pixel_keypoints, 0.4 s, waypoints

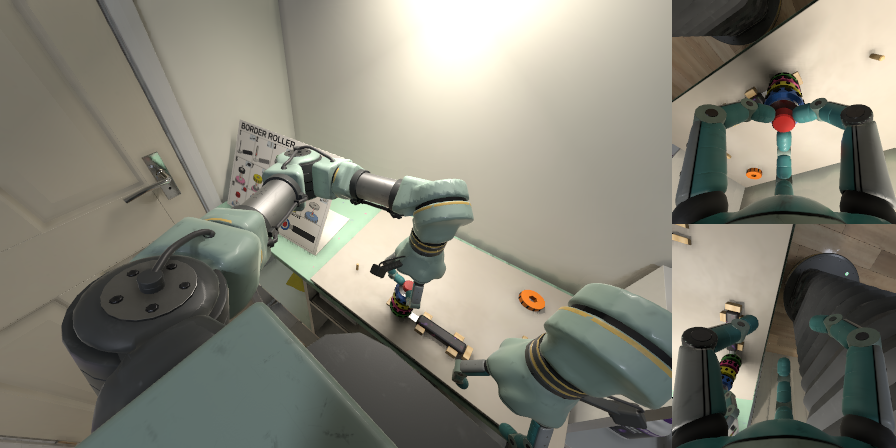R 241 263 386, 0 69 72, -81 42 -40, 66, tips 0 -41 146, 35 21 147, -36 21 147. L 157 139 545, 1 69 72, -78 -45 44, 23, tips 0 19 133, 17 -10 133, -17 -10 133. Base. Camera 1441, 0 -69 -72

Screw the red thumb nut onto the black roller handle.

R699723500671723503637785498t500500500i500500500m500501500 L584544502570587500571601503t500492494i488508491m512507491 B500500500
